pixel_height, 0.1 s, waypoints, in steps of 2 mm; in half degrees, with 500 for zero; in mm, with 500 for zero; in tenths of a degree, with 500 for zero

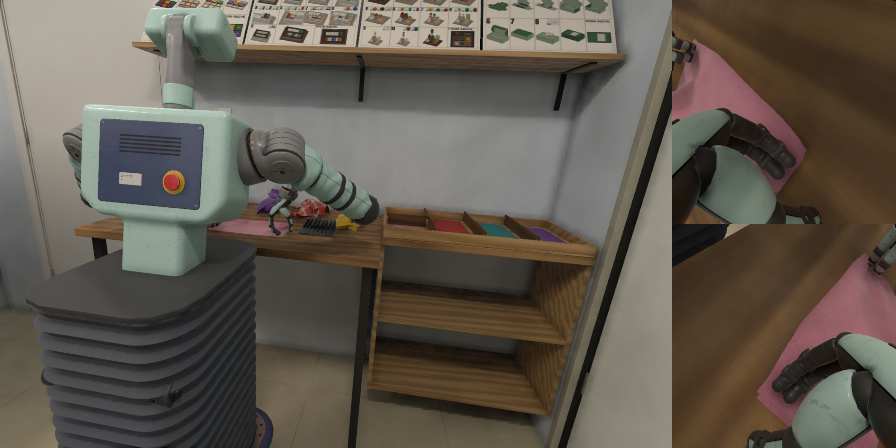R -161 336 1089, 34 94 -6, -92 34 17, 35, tips 12 16 104, 17 63 106, 3 63 105. L -444 336 1143, -27 91 31, -93 -34 17, 35, tips 13 -16 105, 18 -63 105, 3 -63 105. Base. Camera 1158, 2 27 96, 100 -6 0

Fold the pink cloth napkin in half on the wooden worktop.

R284224421500500500501t500499500i501500500m500501500 L208215421500500500501t500500500i500500500m500500500 B501500500
